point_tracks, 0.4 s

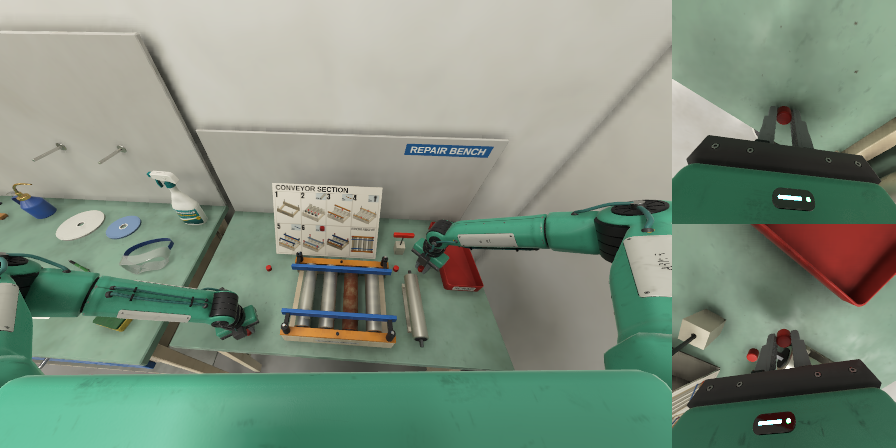R 326 167 854, -1 65 76, 65 58 -49, 21. L -295 356 746, 1 65 76, 89 -35 28, 21. Base. Camera 1674, 0 -65 -76
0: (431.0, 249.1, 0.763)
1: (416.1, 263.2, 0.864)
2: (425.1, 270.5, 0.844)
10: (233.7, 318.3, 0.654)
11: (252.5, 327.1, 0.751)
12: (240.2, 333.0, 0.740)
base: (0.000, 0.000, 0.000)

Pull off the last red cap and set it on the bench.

0: (427.6, 254.7, 0.795)
1: (415.8, 269.3, 0.891)
2: (420.0, 272.7, 0.881)
10: (233.6, 318.6, 0.655)
11: (249.4, 328.7, 0.749)
12: (243.4, 331.6, 0.743)
